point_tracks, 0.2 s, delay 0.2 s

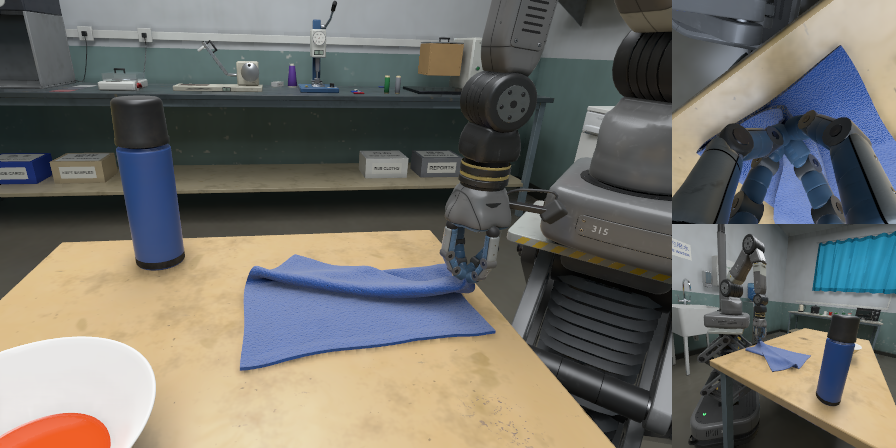R 181 66 578, -3 92 39, -95 10 -30, 0, tips 0 -3 121, 10 0 122, 0 7 121, -4 0 124. Camera 337, 2 -92 -39
0: (480.3, 187.9, 0.531)
1: (472.0, 269.6, 0.581)
2: (459.7, 271.5, 0.575)
3: (0.000, -0.003, 0.121)
4: (0.010, 0.000, 0.122)
5: (0.000, 0.007, 0.121)
6: (-0.004, 0.000, 0.124)

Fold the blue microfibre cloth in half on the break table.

0: (485.0, 211.0, 0.529)
1: (476.4, 291.4, 0.578)
2: (464.0, 293.5, 0.572)
3: (0.000, 0.026, 0.095)
4: (-0.029, 0.000, 0.081)
5: (0.000, -0.029, 0.082)
6: (0.035, 0.000, 0.075)
